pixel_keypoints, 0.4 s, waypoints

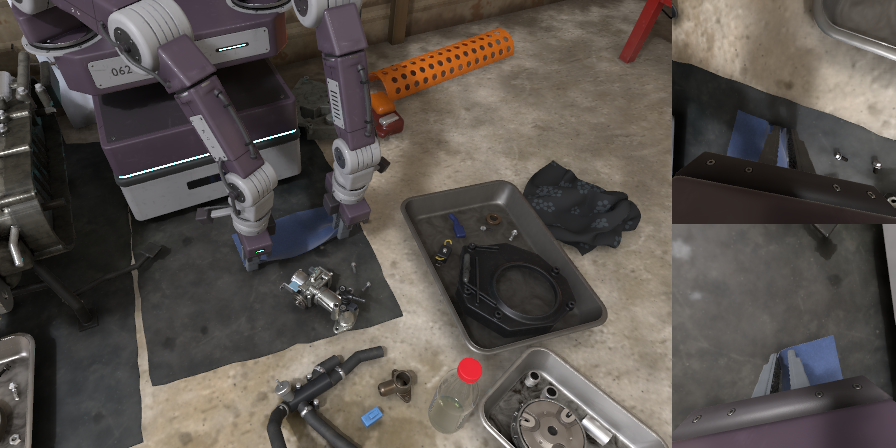R -178 75 972, -16 55 82, -40 -80 46, 16. L 11 10 1028, -9 51 85, 41 80 -44, 16. Camera 813, 0 -65 -76

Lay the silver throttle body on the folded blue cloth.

R412509475420572473414550476 L513461479512522474506504478
